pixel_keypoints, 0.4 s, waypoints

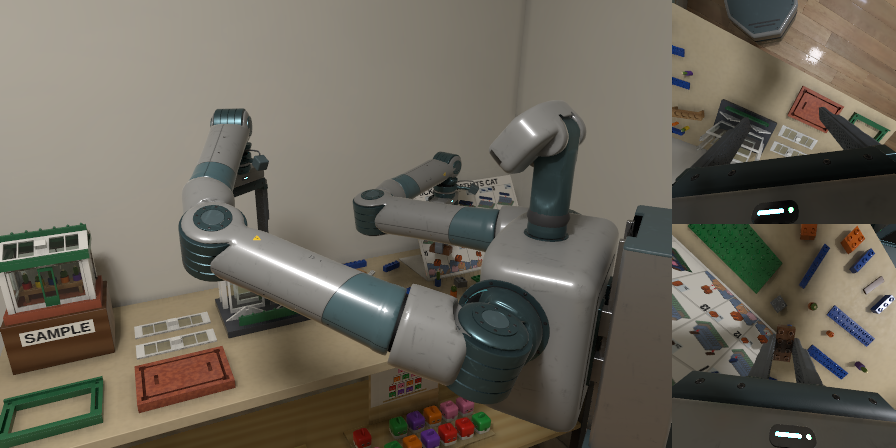R 325 70 1598, 2 94 35, -51 31 -80, 30. L -207 42 1150, 3 94 35, -55 30 -78, 128. Base. Camera 1561, -2 -94 -35

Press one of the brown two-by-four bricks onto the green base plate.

R644498515643550504639552523 L402450500 B500500500
